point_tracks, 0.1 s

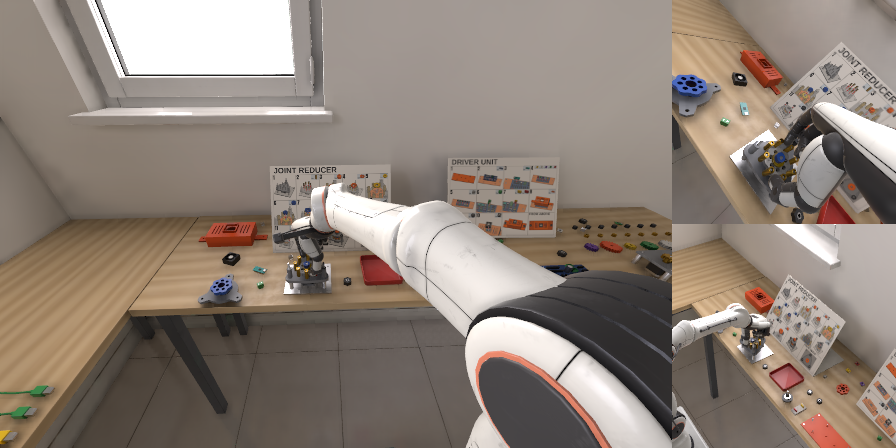R -83 114 740, -1 83 56, -41 -52 75, 39, tips 21 25 168, 21 109 169, 9 62 105, -14 57 94, -30 56 85. Base. Camera 586, 0 -83 -56
0: (304.3, 228.7, 0.673)
1: (310.2, 268.7, 0.718)
2: (303.5, 255.9, 0.762)
3: (0.021, 0.025, 0.168)
4: (0.021, 0.109, 0.169)
5: (0.009, 0.062, 0.105)
6: (-0.014, 0.057, 0.094)
7: (-0.030, 0.056, 0.085)
base: (0.000, 0.000, 0.000)

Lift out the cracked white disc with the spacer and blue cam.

0: (304.6, 231.4, 0.677)
1: (310.4, 270.9, 0.722)
2: (303.8, 258.2, 0.766)
4: (0.021, 0.108, 0.169)
5: (0.009, 0.062, 0.106)
